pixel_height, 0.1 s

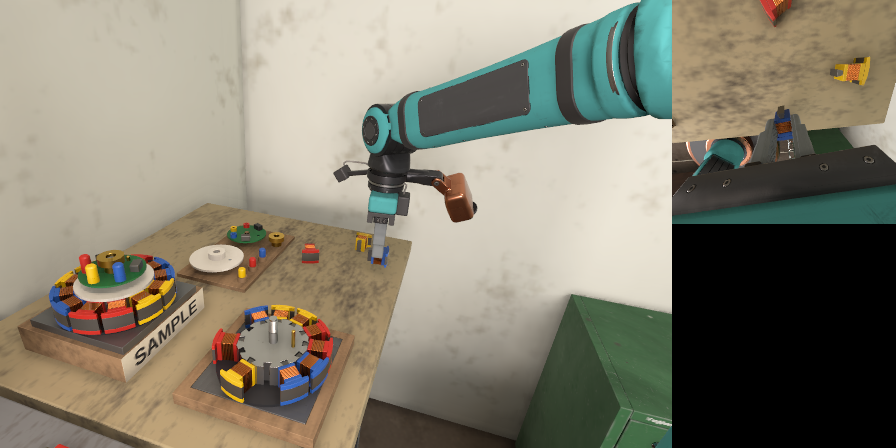R 103 346 658, 0 100 0, 18 0 98, 20. Base. Camera 408, 3 42 91, 100 -6 0

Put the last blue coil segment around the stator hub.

R373235092500482500480 B500500500
